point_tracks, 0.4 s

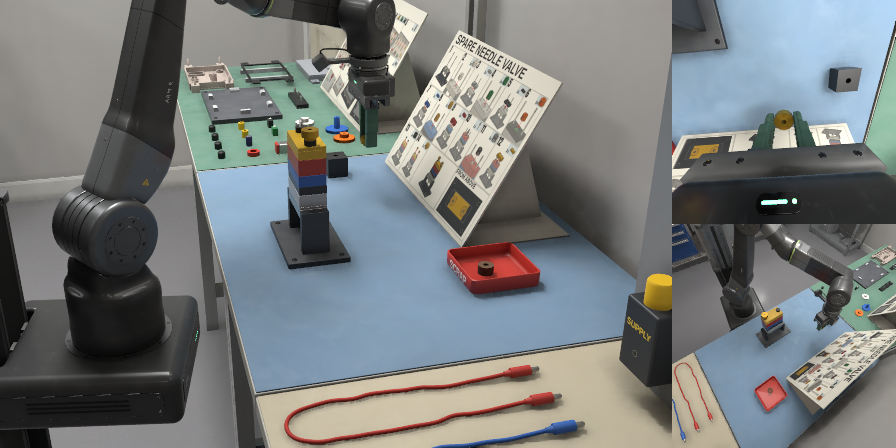R 59 -158 1531, 2 91 41, -24 -40 88, 26. Base. Camera 598, -1 -91 -41
0: (367.5, 72.0, 1.481)
1: (371.0, 140.5, 1.510)
2: (364.0, 132.7, 1.551)
base: (0.000, 0.000, 0.000)

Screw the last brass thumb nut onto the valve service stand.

0: (355.0, 36.4, 1.422)
1: (358.3, 108.0, 1.453)
2: (352.1, 101.6, 1.489)
